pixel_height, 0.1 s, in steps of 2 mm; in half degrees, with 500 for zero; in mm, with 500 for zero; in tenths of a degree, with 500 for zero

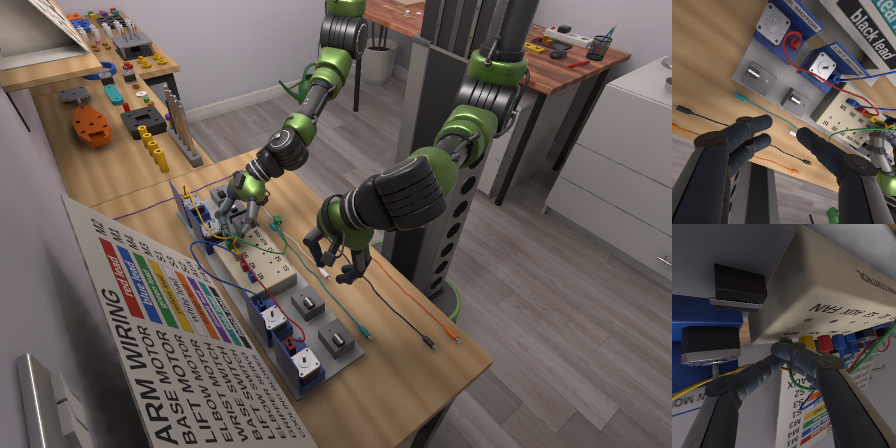R -222 625 604, -26 53 -81, 93 -10 -36, 0, tips 0 -7 142, 12 -5 143, -12 13 148. L 5 523 434, -15 98 9, -89 -18 42, 26, tips 0 22 145, 12 -21 147, -12 -21 147. Base. Camera 1502, 1 70 72, 100 -2 0

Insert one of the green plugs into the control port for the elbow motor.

R230237433502500500500t500519489i500489494m500476488 L332266489500500500500t500501500i500500500m500500500 B500500500
